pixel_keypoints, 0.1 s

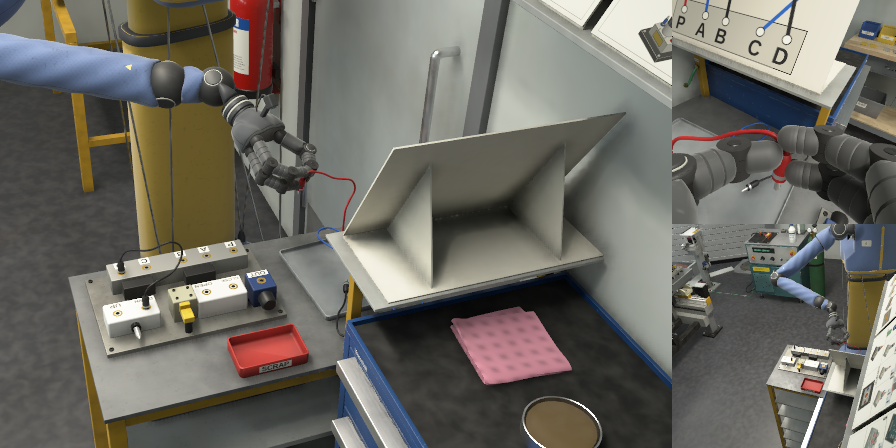R -60 -83 1647, 66 70 -25, -63 34 -70, 0, tips 0 -13 160, 15 4 159, -15 12 162. Base. Camera 1116, 6 -82 -57

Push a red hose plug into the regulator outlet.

R409397495455455491447460489t500513491i500494495m500486493 B500500500
